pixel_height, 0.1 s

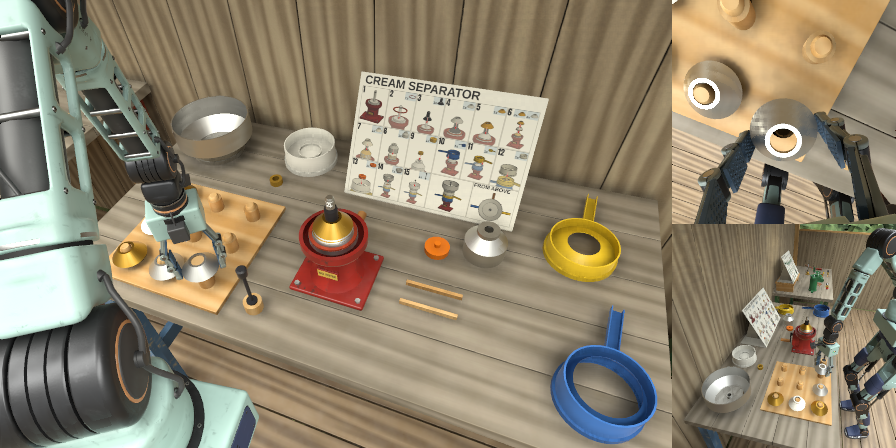R -339 748 594, 0 100 1, 96 0 30, 79. Base. Camera 815, -5 73 68, 100 7 0

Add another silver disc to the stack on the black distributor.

R201257088500500500492
